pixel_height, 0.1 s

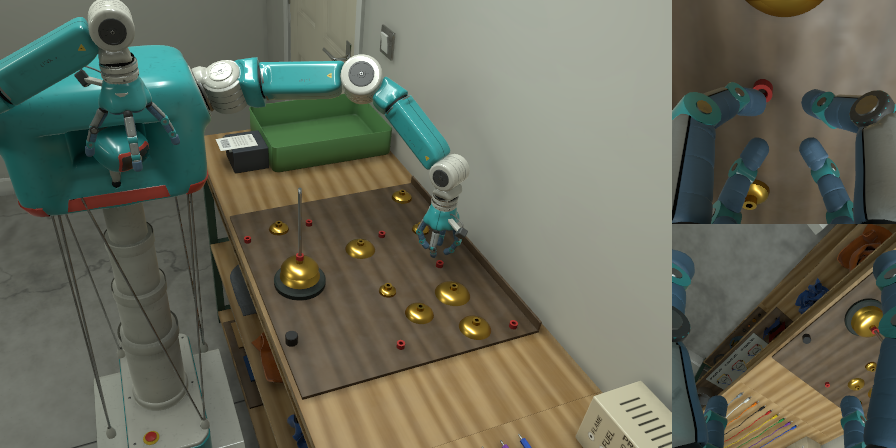R -341 543 952, 0 100 0, 94 0 34, 126, tips 0 -73 123, 72 0 123, 0 72 123, -72 0 123. L 278 922 1160, 0 100 0, -41 0 -91, 35, tips 0 24 123, 24 0 123, 0 -24 123, -25 0 123. Base. Camera 998, 2 60 80, 100 -3 0

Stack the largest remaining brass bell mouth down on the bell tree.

R132143455t500500500m500500500 L436248070500500500501t500501500i499500500m500499500r499500500
